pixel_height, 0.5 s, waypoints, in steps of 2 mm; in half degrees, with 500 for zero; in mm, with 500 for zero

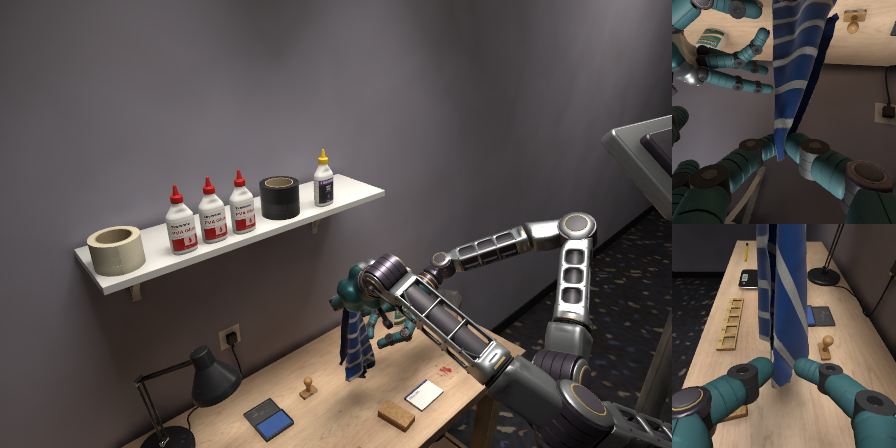R 137 982 1215, -70 50 -52, -61 -4 79, 23, tips 0 -27 232, 37 164 206, 0 24 235, -37 164 206. L 42 750 1121, -19 64 74, -85 26 -45, 0, tips 0 16 233, 37 -125 232, 0 -10 236, -37 -124 232. Camera 2103, 0 42 91, 100 1 0

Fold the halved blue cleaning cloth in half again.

R373342557484507513499t500500500i500500500m500500500r500499500 L351294676t500491496i500500500m500515493r500499500
